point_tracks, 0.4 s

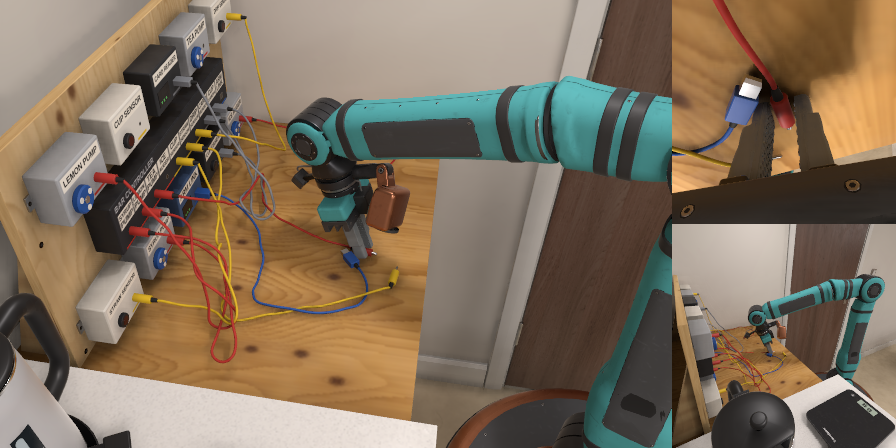R 46 38 1071, 31 80 52, 37 -60 71, 18. Camera 738, -1 -76 -65
0: (340.4, 187.2, 1.009)
1: (357.9, 252.3, 1.058)
2: (365.5, 238.5, 1.084)

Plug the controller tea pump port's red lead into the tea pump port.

0: (340.3, 187.4, 1.009)
1: (359.6, 249.2, 1.064)
2: (363.6, 241.9, 1.078)
